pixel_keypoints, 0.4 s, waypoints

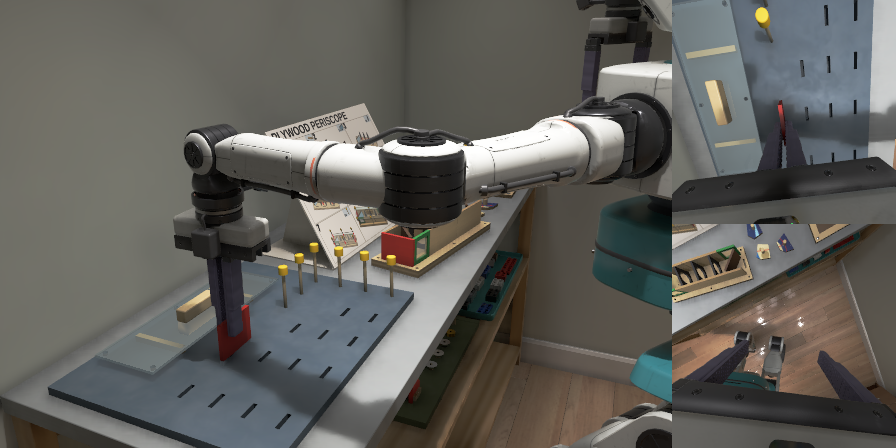R 557 -243 1204, 2 94 33, 88 -18 45, 128. L -154 146 864, 2 94 34, 90 13 -42, 7. Base. Camera 483, -2 -94 -34

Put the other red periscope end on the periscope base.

L386522495398638497387635493 B500500500
